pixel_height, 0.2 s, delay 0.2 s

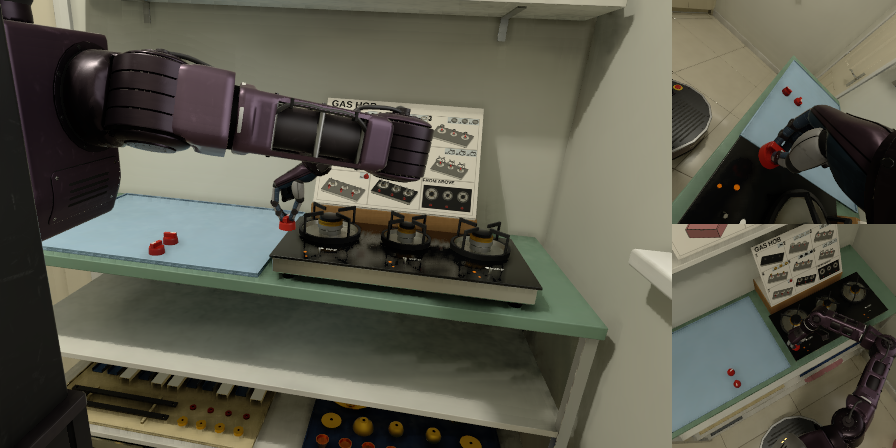R -84 285 861, 0 100 0, -97 0 23, 5, tips 13 32 104, 20 49 105, 5 49 105, -9 36 47, -18 35 43. Base. Camera 417, 2 33 94, 100 -6 0

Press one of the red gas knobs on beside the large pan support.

R313223121500491500495t501517493i499492497m500491496r500500500l500500500 B500500500
